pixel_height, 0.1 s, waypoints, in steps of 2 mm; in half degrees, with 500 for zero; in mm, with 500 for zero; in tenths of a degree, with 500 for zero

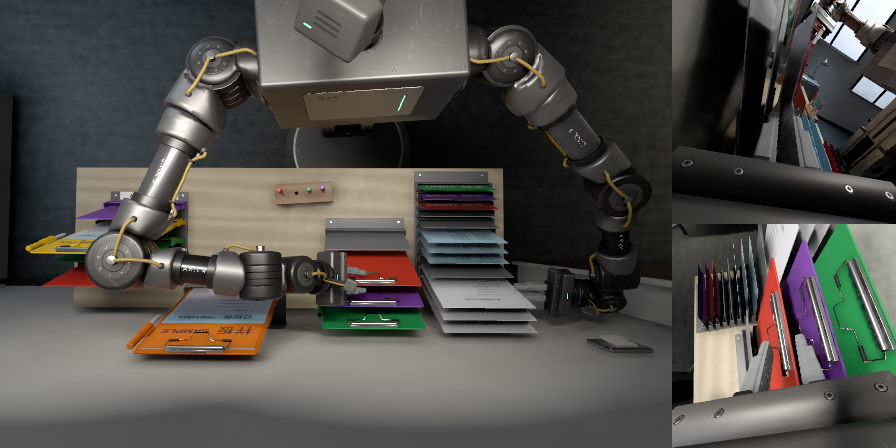R 43 981 -96, 65 75 -13, -1 -17 -99, 28. L 448 1094 -130, -100 7 2, 1 -26 97, 14. Base. Camera 2106, -1 100 4, 100 1 0

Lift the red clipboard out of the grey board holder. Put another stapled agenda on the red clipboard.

R358276557514500501500 L516290506500500501500 B500500499
